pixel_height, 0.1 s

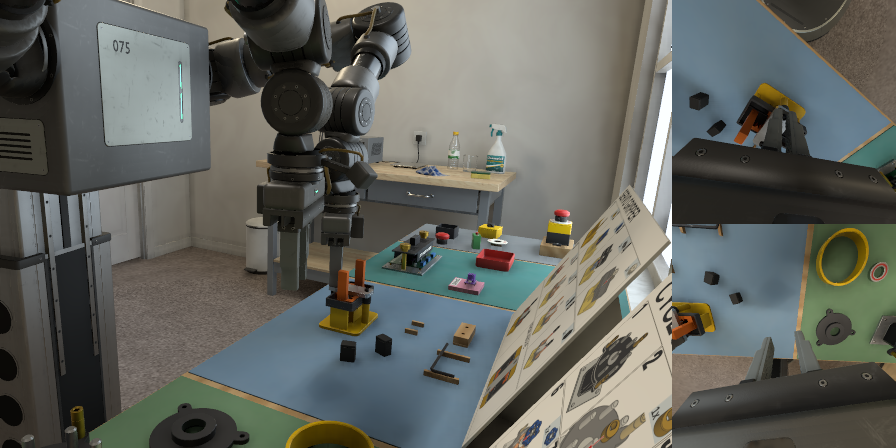R -44 201 577, 0 100 0, -19 0 -98, 30. L 10 285 810, 0 100 0, 7 0 100, 7. Base. Camera 361, 1 23 97, 100 -4 0

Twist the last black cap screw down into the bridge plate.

R294274160500500500500 L335277075500514500493 B500500500
